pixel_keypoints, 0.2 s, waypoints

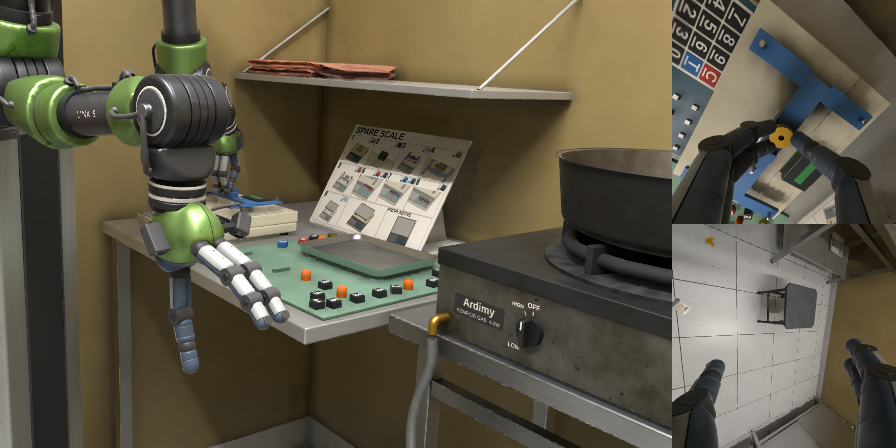R -112 115 733, 41 89 -19, 64 -43 -63, 126, tips 0 -75 146, 12 74 147, -12 74 147. L -282 -97 1861, -5 98 22, 34 -19 92, 14, tips 0 15 145, 12 -16 146, -12 -15 146. Base. Camera 423, 5 -98 -21

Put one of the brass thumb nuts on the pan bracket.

R347509500t500500500i500500500m500500500 L392372500393440497390442504t500492497i500508497m500507498 B500500500
